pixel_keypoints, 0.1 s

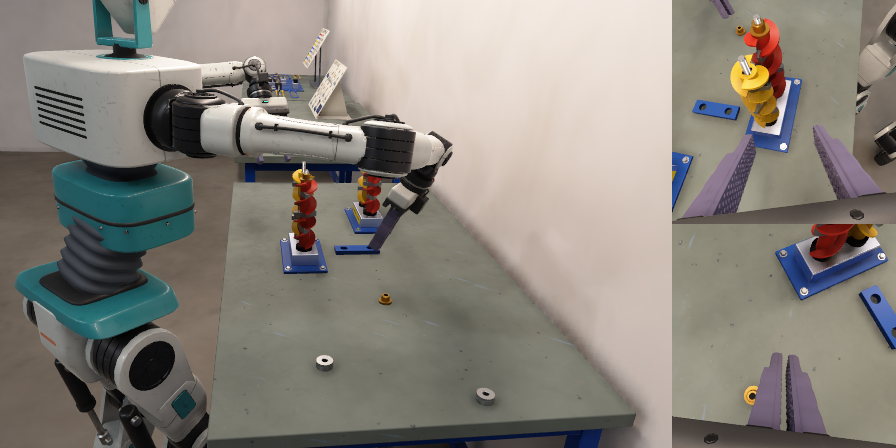R 93 43 1283, -42 76 50, 44 -31 84, 6. L -166 -177 1504, 22 96 -19, -89 12 -43, 67. Base. Camera 629, 5 -93 -37

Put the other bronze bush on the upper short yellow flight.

R568482489539550480548537499 L429339500 B500500500
